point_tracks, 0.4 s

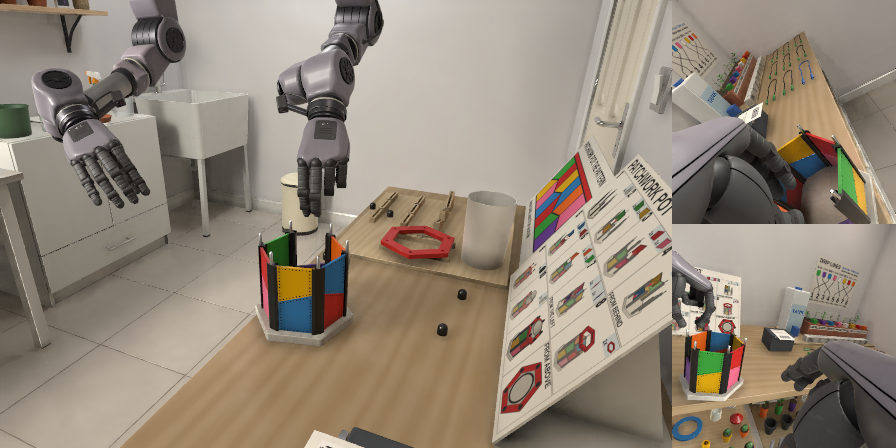R -337 -57 739, 44 83 34, 44 13 -89, 96, tips 15 -12 123, 26 105 124, 5 106 125, -16 106 122, -40 102 103. L -38 -30 711, -2 93 36, 8 -36 93, 18, tips 15 -30 124, 22 -63 125, 5 -63 125, -11 -40 66, -27 -37 60. Base. Camera 426, 2 -92 -39
0: (90.0, 124.5, 0.699)
1: (134.0, 187.2, 0.791)
2: (136.2, 191.1, 0.687)
3: (0.015, -0.012, 0.123)
4: (0.026, 0.105, 0.124)
5: (0.005, 0.106, 0.125)
6: (-0.016, 0.106, 0.122)
7: (-0.040, 0.102, 0.103)
10: (311.8, 129.5, 0.667)
11: (312.9, 200.6, 0.728)
12: (309.9, 208.0, 0.693)
13: (0.015, -0.030, 0.124)
14: (0.022, -0.063, 0.125)
15: (0.005, -0.063, 0.125)
16: (-0.011, -0.040, 0.066)
17: (-0.027, -0.037, 0.060)
base: (0.000, 0.000, 0.000)

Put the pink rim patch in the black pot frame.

0: (90.1, 124.5, 0.699)
1: (134.1, 187.2, 0.791)
2: (136.3, 191.1, 0.687)
10: (324.7, 121.7, 0.662)
11: (322.2, 193.5, 0.724)
12: (326.4, 201.0, 0.689)
16: (-0.012, -0.040, 0.065)
